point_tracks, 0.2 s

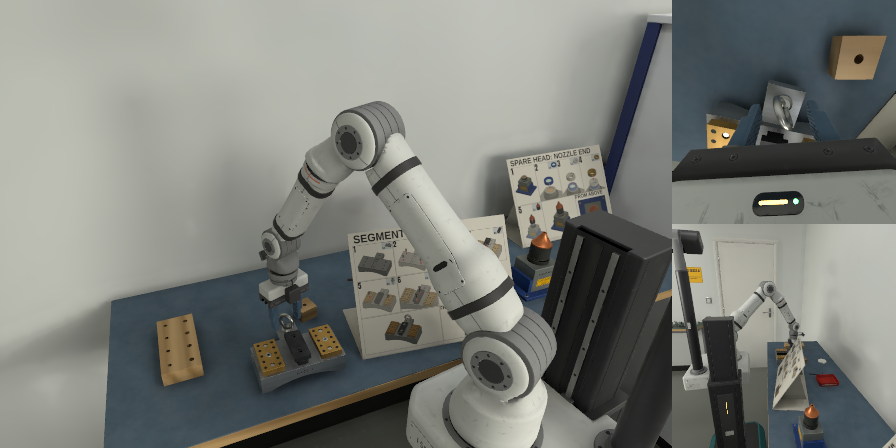R -122 233 1123, 0 88 47, 75 -31 58, 55. Base. Camera 806, 0 -88 -47
0: (282.6, 277.7, 1.066)
1: (272.5, 324.7, 1.101)
2: (297.5, 311.4, 1.145)
base: (0.000, 0.000, 0.000)

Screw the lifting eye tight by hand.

0: (282.6, 277.7, 1.066)
1: (278.8, 324.1, 1.103)
2: (291.3, 312.1, 1.143)
